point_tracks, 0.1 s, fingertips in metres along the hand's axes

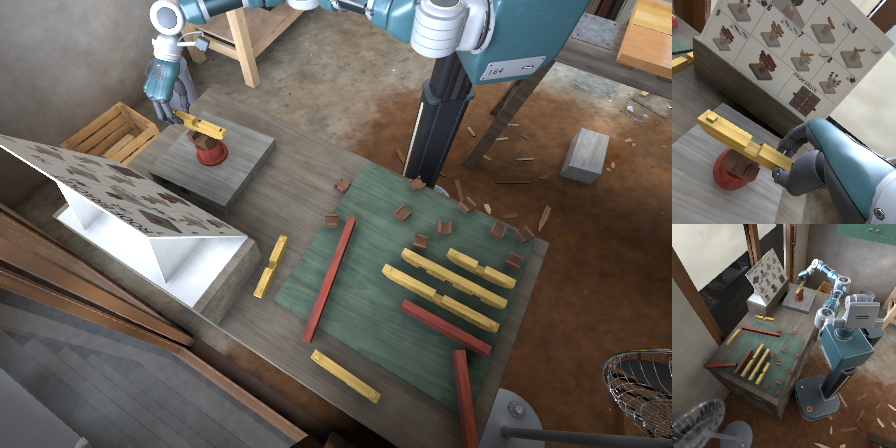R -401 -281 935, 6 50 86, -45 78 -42, 15, tips 15 32 124, 24 62 125, 6 62 125, -10 43 56, -22 42 51. Base. Camera 1707, 0 -47 -88
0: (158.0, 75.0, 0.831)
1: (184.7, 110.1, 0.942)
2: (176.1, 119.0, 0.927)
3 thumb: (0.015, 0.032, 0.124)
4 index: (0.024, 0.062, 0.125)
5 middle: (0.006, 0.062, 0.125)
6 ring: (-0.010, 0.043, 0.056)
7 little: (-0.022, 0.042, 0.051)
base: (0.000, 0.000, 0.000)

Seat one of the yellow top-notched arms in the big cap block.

0: (158.5, 76.2, 0.834)
1: (183.3, 112.9, 0.942)
2: (178.4, 118.0, 0.934)
3 thumb: (0.016, 0.046, 0.120)
4 index: (0.023, 0.054, 0.123)
5 middle: (0.005, 0.055, 0.122)
7 little: (-0.021, 0.041, 0.052)
